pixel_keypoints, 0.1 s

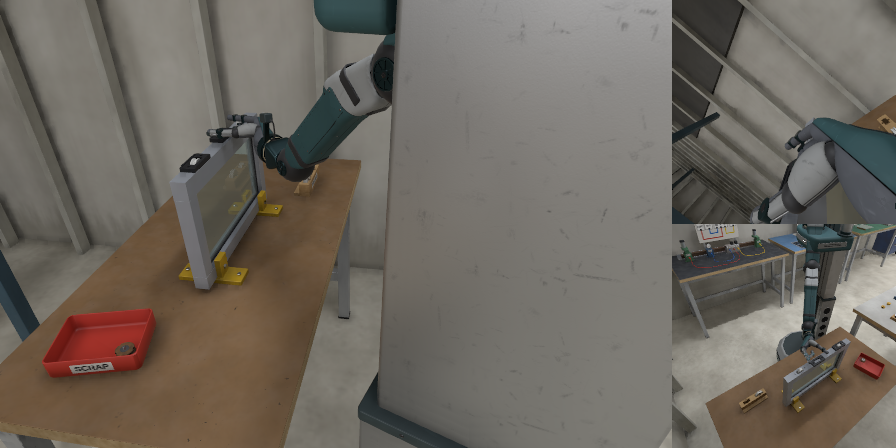R -257 -226 981, -98 -15 15, 21 -52 83, 62, tips 15 -5 124, 15 99 126, 7 44 74. Base. Camera 1343, -2 -85 -53

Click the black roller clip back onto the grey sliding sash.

R437361502380360502395343502t500500500i500500500m500500500 B501500500
